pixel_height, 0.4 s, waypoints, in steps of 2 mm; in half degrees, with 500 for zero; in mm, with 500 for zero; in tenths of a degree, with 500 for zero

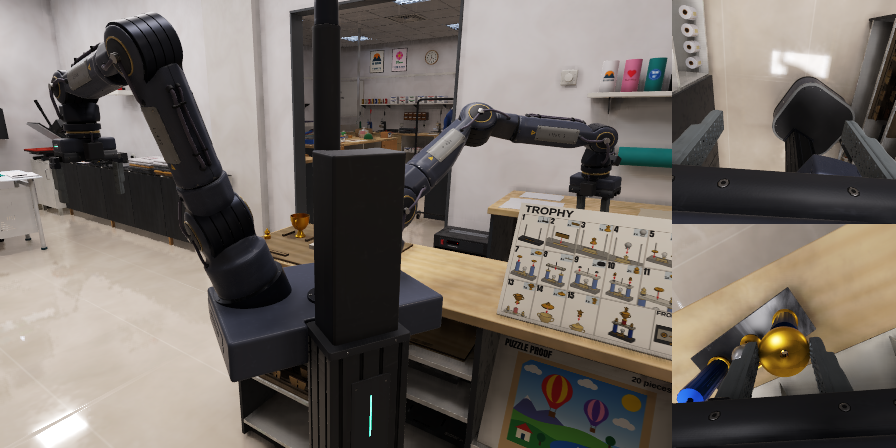R 710 288 1095, 14 99 10, 57 0 -82, 46. L -545 177 899, 0 100 0, 58 0 82, 110. Base. Camera 1361, 0 27 96, 100 0 0

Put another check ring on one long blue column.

R590219533500500500490 L092192592500500500500 B501500500
